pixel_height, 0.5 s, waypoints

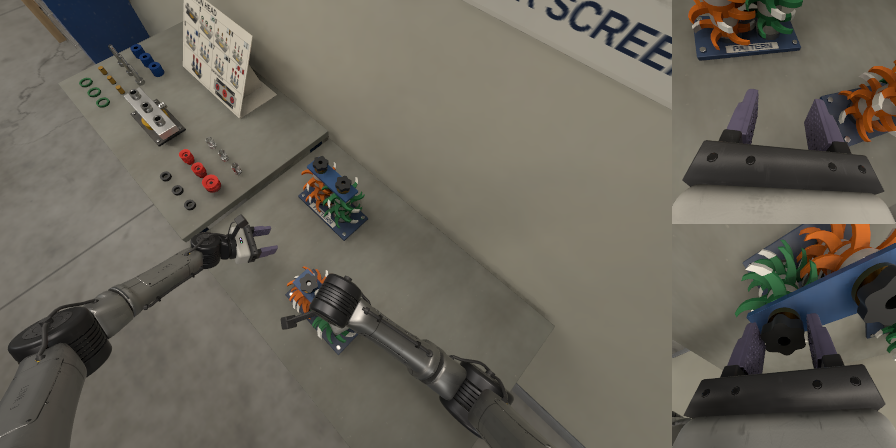R 0 695 83, 0 100 0, -47 0 88, 50. L -198 794 301, 83 45 34, 38 -1 -93, 55. Base. Head 0 66. Camera 918, 0 91 41, 100 0 0

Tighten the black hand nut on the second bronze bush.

R335312223500481500508 L268239124 E500500
